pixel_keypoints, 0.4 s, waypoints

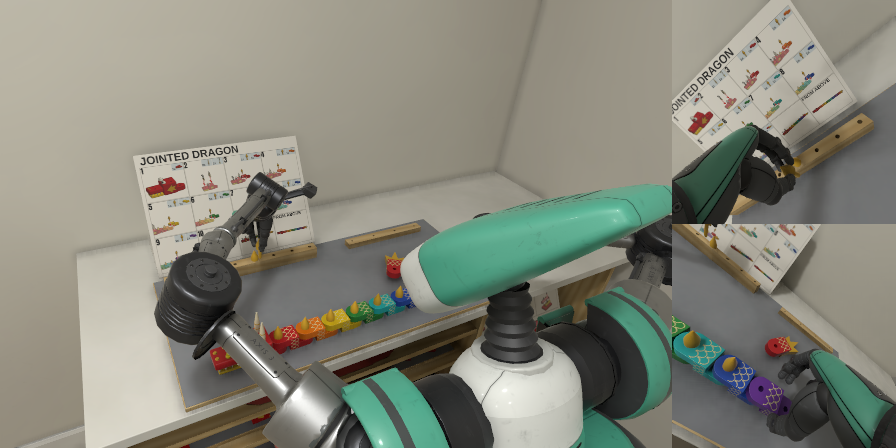R 225 134 1073, -7 85 53, -46 -50 74, 50, tips 14 13 124, 24 78 126, 7 78 125, -10 42 58, -22 41 53. L -181 46 1070, -6 84 53, 46 50 -74, 9, tips 15 -34 124, 24 -58 125, 5 -58 125, -10 -41 57, -22 -42 52. Base. Camera 726, 6 -85 -53

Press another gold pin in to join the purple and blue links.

R592472540596546543570525533t500499500i500502500m500502500r500499505l500499505 L467470498467539501464532495t501484495i498508497m500507497r500498499l500500499 B500500500
